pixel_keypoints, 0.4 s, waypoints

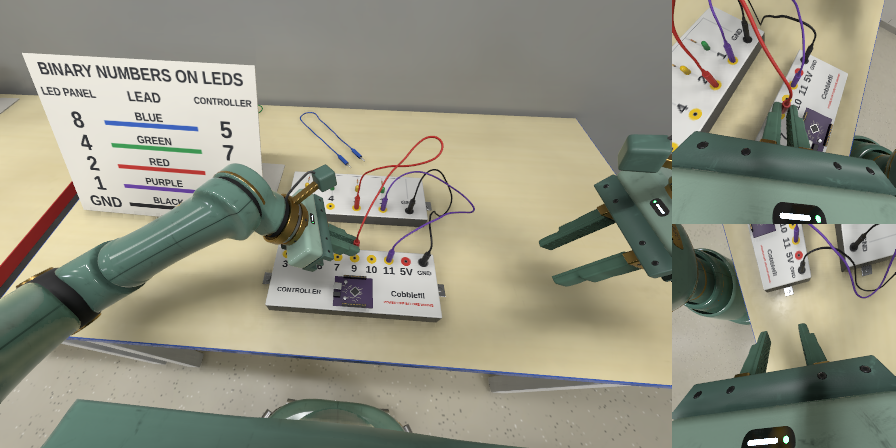R 282 44 334, -35 50 79, 9 -83 56, 40. L 24 36 458, 70 30 65, 17 81 -56, 9. Base. Head 5 56. Camera 485, 0 -56 -83

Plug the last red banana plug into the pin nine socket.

R854473500 L457503509514540514511525502
